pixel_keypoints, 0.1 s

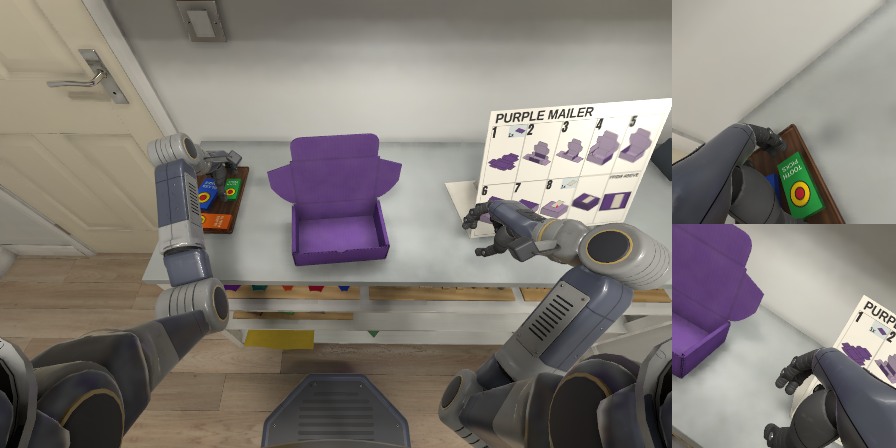R 281 26 567, -19 43 88, -11 -90 42, 42, tips 15 18 124, 24 75 126, 7 75 126, -10 41 66, -21 39 60. L -299 -112 783, 0 57 82, 0 82 -57, 86, tips 15 4 124, 24 -97 125, 6 -97 125, -10 -40 66, -21 -39 60. Base. Head 0 55. Camera 1415, 0 -57 -82

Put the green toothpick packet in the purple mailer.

R684475500t500500500i500500500m500500500r500500500l501500500 L379395520390467516398422520t500500500i500500500m500500500r500501500l500499500 B500500500
